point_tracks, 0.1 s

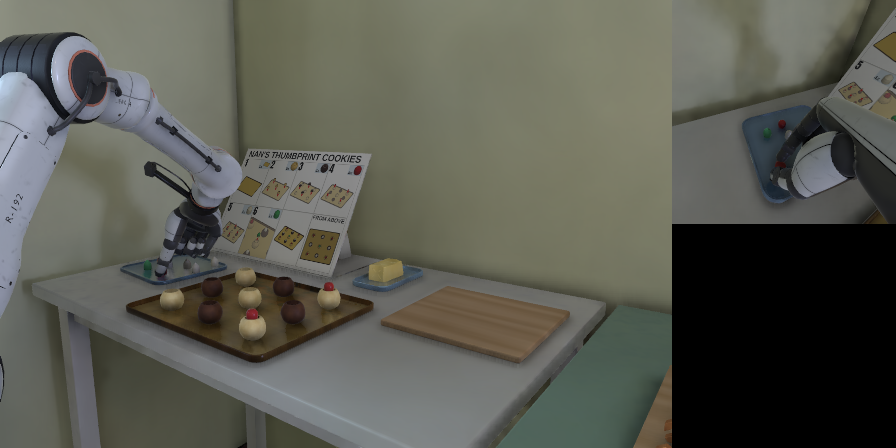R -379 91 1181, -47 87 13, -8 -18 98, 1, tips 21 50 177, 23 82 178, 9 62 98, -14 58 86, -30 57 78. Base. Camera 343, -1 -98 -19
0: (186.3, 216.7, 1.166)
1: (161.4, 265.7, 1.171)
2: (163.6, 263.2, 1.192)
3: (0.021, 0.050, 0.177)
4: (0.023, 0.082, 0.178)
5: (0.009, 0.062, 0.098)
6: (-0.014, 0.058, 0.086)
7: (-0.030, 0.057, 0.078)
base: (0.000, 0.000, 0.000)

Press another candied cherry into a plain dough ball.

0: (178.8, 209.8, 1.162)
1: (160.7, 261.6, 1.170)
2: (162.9, 259.3, 1.190)
3: (0.022, 0.063, 0.173)
4: (0.025, 0.071, 0.175)
5: (0.009, 0.062, 0.094)
6: (-0.014, 0.059, 0.082)
7: (-0.030, 0.058, 0.075)
